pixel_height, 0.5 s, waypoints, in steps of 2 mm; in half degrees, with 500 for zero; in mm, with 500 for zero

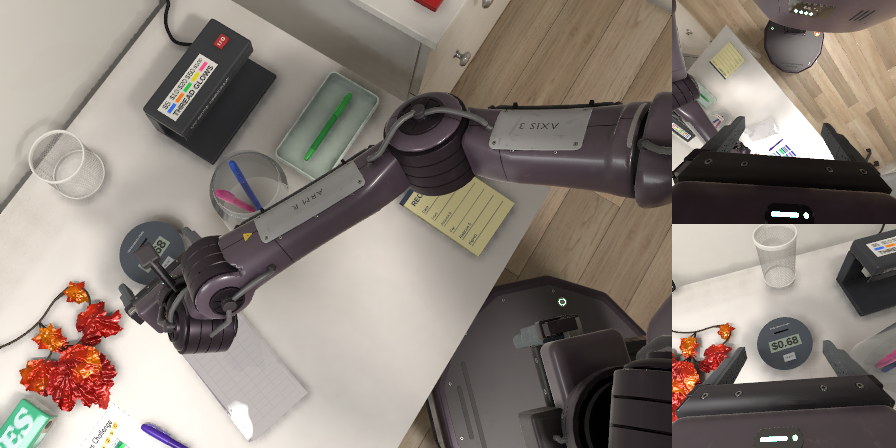R -259 957 169, -47 73 49, 72 0 70, 110. L 167 539 -25, 0 100 0, 21 0 -98, 110. Camera 1774, 0 97 23, 100 0 0

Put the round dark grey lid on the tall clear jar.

R154255385500500500500 L550416617500500500500
